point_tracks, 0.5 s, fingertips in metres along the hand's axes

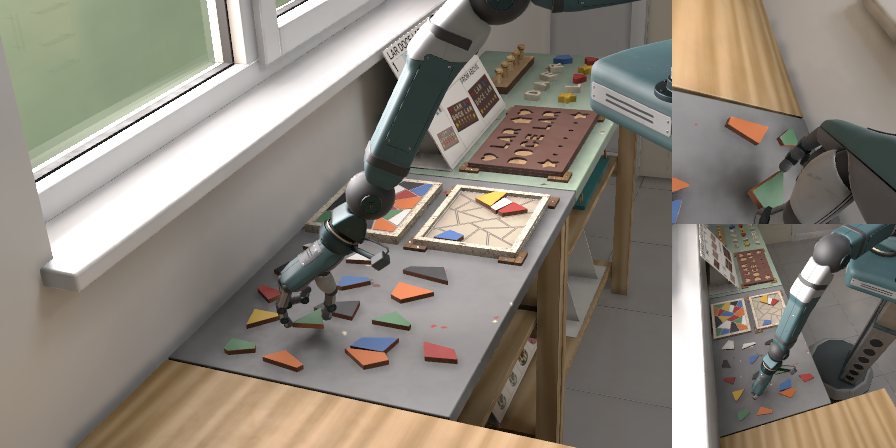R -47 150 1580, 3 81 59, -97 17 -18, 31, tips 15 15 125, 16 78 125, 7 43 69. Base. Camera 866, -8 -89 -44
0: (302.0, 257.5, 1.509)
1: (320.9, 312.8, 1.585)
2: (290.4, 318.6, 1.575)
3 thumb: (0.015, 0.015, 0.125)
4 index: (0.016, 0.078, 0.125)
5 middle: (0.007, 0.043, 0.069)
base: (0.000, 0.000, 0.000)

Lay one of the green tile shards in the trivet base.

0: (327.8, 240.0, 1.536)
1: (341.4, 296.1, 1.610)
2: (320.2, 299.4, 1.605)
3 thumb: (0.016, 0.018, 0.124)
4 index: (0.015, 0.074, 0.125)
